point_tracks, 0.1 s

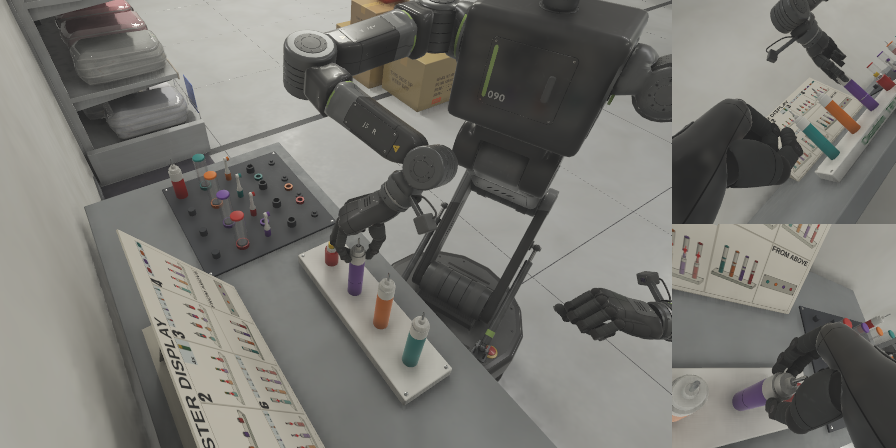R 40 56 793, -2 70 72, -100 -1 -2, 23, tips 15 26 124, 23 64 125, 6 64 125, -10 43 56, -22 41 51. L 374 173 711, -80 49 35, 60 65 46, 0, tips 35 -65 102, 21 -42 64, 6 -40 64, -10 -38 59, -22 -37 55. Base. Camera 741, 2 -70 -72
0: (360.5, 206.2, 0.707)
1: (367.7, 252.8, 0.793)
2: (345.0, 252.5, 0.792)
3: (0.015, 0.026, 0.124)
4: (0.023, 0.064, 0.125)
5: (0.006, 0.064, 0.125)
6: (-0.010, 0.043, 0.056)
7: (-0.022, 0.041, 0.051)
10: (632.3, 295.5, 0.669)
11: (559.8, 329.2, 0.716)
12: (555.5, 322.7, 0.707)
13: (0.035, -0.065, 0.102)
14: (0.021, -0.042, 0.064)
15: (0.006, -0.040, 0.064)
16: (-0.010, -0.038, 0.059)
17: (-0.022, -0.037, 0.055)
base: (0.000, 0.000, 0.000)

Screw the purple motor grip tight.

0: (360.6, 206.1, 0.705)
1: (364.1, 252.7, 0.792)
2: (348.8, 252.6, 0.791)
3: (0.014, 0.027, 0.124)
4: (0.023, 0.063, 0.125)
5: (0.007, 0.064, 0.125)
6: (-0.010, 0.042, 0.056)
7: (-0.021, 0.041, 0.051)
10: (632.4, 295.6, 0.669)
11: (559.9, 329.3, 0.716)
12: (555.6, 322.8, 0.707)
13: (0.035, -0.065, 0.101)
